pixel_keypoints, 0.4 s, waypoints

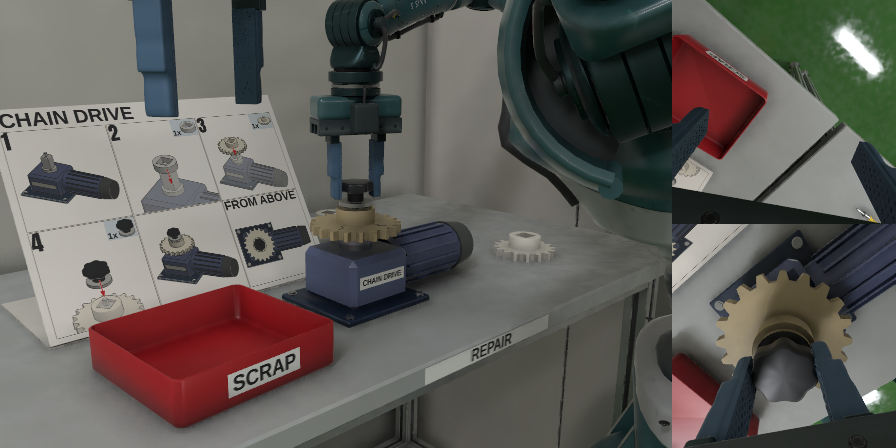R 26 -47 906, 1 97 25, 96 -8 28, 42. L -94 -97 507, 1 97 25, -36 23 -90, 110. Base. Camera 1183, -1 -97 -25

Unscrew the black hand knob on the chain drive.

R518307500510449484526439515 L365096500 B500500500
